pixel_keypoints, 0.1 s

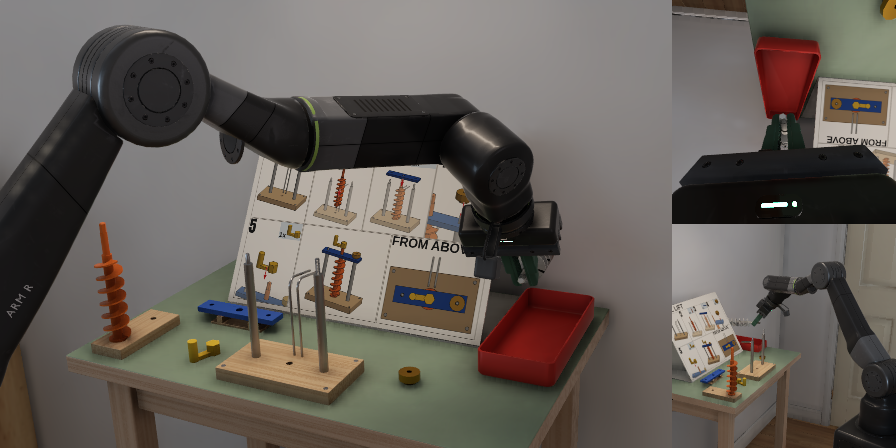R 237 63 1082, 34 59 73, -92 4 39, 8. Camera 531, -5 -95 -31

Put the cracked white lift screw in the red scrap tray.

R668545509694619513678617510
